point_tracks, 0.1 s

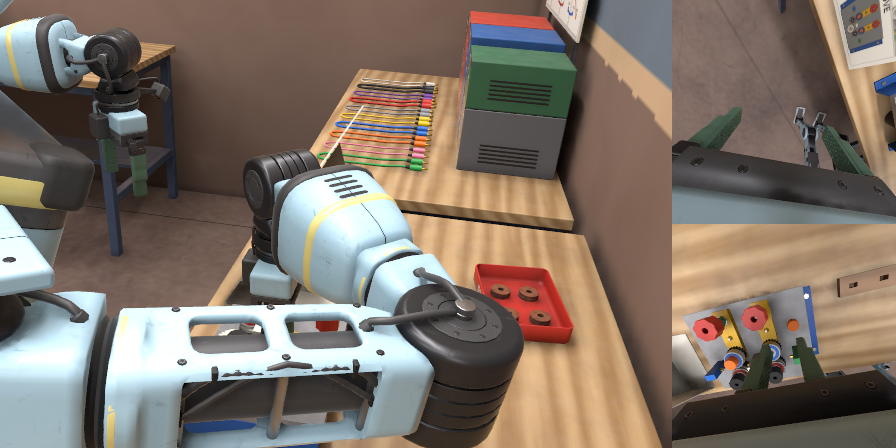R -68 141 818, -5 89 45, -17 44 -88, 34. L -358 -81 1115, -5 89 45, 62 38 -68, 110. Base. Camera 654, 6 -89 -45
0: (281.3, 252.0, 0.764)
1: (285.5, 323.3, 0.842)
2: (274.8, 348.8, 0.794)
10: (117.8, 106.9, 1.061)
11: (140.4, 188.6, 1.070)
12: (109.7, 163.4, 1.159)
base: (0.000, 0.000, 0.000)

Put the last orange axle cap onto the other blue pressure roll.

0: (282.0, 259.9, 0.749)
1: (285.8, 332.3, 0.827)
2: (275.0, 358.6, 0.779)
10: (117.8, 107.1, 1.062)
11: (140.4, 188.8, 1.071)
12: (109.6, 163.5, 1.160)
